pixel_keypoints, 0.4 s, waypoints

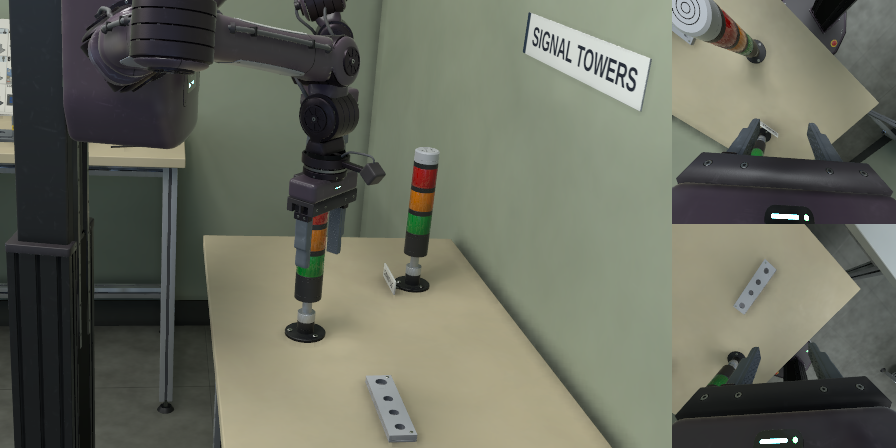R -26 41 1365, -8 94 34, -57 24 -78, 68. L -20 -148 1762, -8 94 33, -69 -29 66, 68. Base. Camera 1538, 8 -94 -34

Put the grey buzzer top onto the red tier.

R488424501499527501464551501 L497303558471385549512396567 B500500500
